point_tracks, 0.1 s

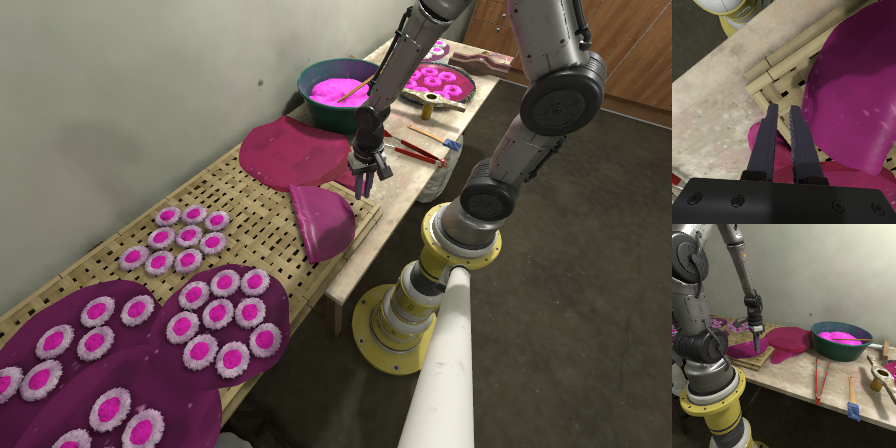R 71 -80 723, 0 57 82, -96 24 -17, 13. Camera 635, 0 -57 -82
0: (365.6, 159.3, 0.624)
1: (367.1, 191.9, 0.726)
2: (355.6, 194.6, 0.720)

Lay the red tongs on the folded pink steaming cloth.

0: (367.8, 153.5, 0.618)
1: (369.2, 187.2, 0.719)
2: (357.6, 189.9, 0.714)
